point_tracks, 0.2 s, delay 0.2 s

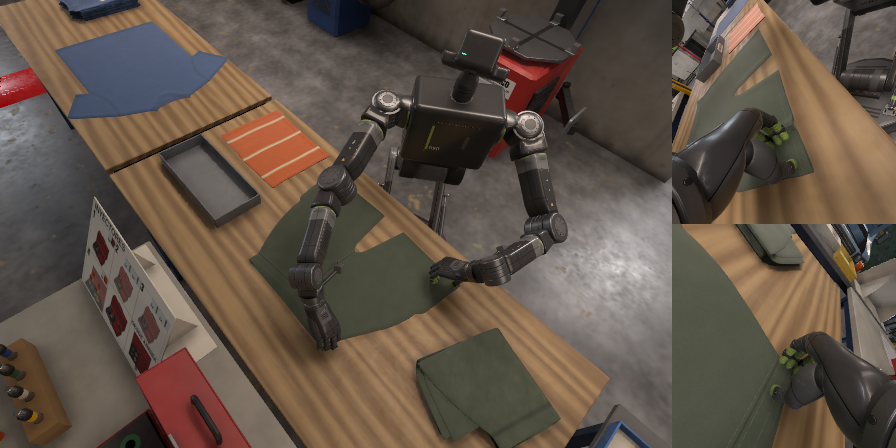R -33 314 1103, -16 59 79, 61 69 -39, 35, tips 15 22 124, 21 72 125, 4 72 125, -13 68 122, -27 70 109. L 353 179 1230, -2 62 79, 72 55 -41, 32, tips 15 -24 124, 20 -72 125, 5 -72 125, -13 -68 121, -28 -69 109. Base. Camera 1095, 6 -59 -81
0: (330.0, 315.8, 1.008)
1: (317.9, 324.9, 1.113)
2: (329.4, 340.2, 1.092)
3: (0.015, 0.022, 0.124)
4: (0.021, 0.072, 0.125)
5: (0.004, 0.072, 0.125)
6: (-0.013, 0.068, 0.122)
7: (-0.027, 0.070, 0.109)
10: (455.3, 258.3, 1.136)
11: (452.2, 283.8, 1.219)
12: (438.4, 273.8, 1.241)
13: (0.015, -0.024, 0.124)
14: (0.020, -0.072, 0.125)
15: (0.005, -0.072, 0.125)
16: (-0.013, -0.068, 0.121)
17: (-0.028, -0.069, 0.109)
base: (0.000, 0.000, 0.000)

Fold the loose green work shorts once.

0: (330.0, 316.6, 1.010)
1: (321.4, 330.2, 1.109)
2: (325.6, 335.8, 1.101)
3: (0.019, 0.064, 0.109)
4: (0.021, 0.051, 0.120)
5: (0.004, 0.060, 0.122)
6: (-0.013, 0.065, 0.122)
7: (-0.027, 0.067, 0.109)
10: (454.6, 258.9, 1.139)
11: (447.4, 281.2, 1.229)
12: (442.2, 277.4, 1.238)
13: (0.019, -0.060, 0.111)
14: (0.021, -0.052, 0.120)
15: (0.005, -0.059, 0.122)
16: (-0.013, -0.064, 0.121)
17: (-0.028, -0.067, 0.109)
